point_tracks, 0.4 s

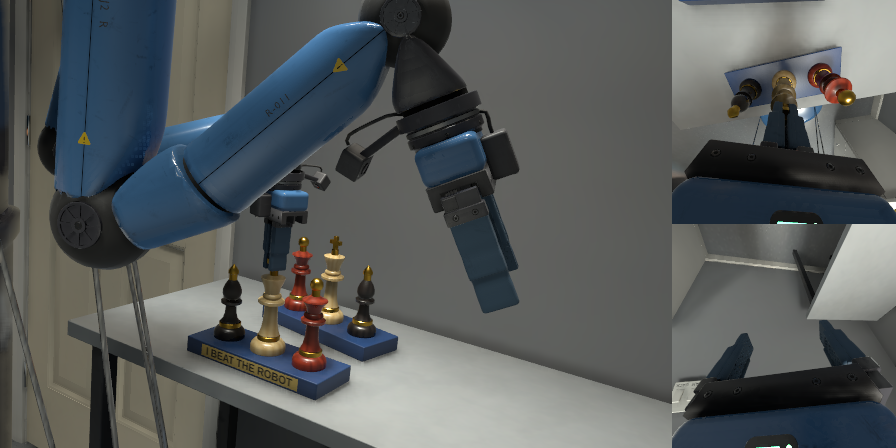R 136 43 572, 36 93 10, 25 -20 95, 94. L -100 62 1108, -10 98 19, 57 22 -79, 7. Base. Camera 467, 10 -98 -19
0: (447.7, 140.2, 0.560)
1: (495.1, 294.5, 0.518)
2: (498.1, 258.0, 0.626)
10: (280.2, 188.2, 1.085)
11: (278.1, 263.1, 1.097)
12: (269.7, 258.7, 1.119)
base: (0.000, 0.000, 0.000)

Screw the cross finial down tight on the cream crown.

0: (448.1, 140.4, 0.560)
1: (495.5, 294.8, 0.518)
2: (498.5, 258.2, 0.626)
10: (280.4, 188.3, 1.085)
11: (280.2, 265.6, 1.084)
12: (267.9, 256.5, 1.132)
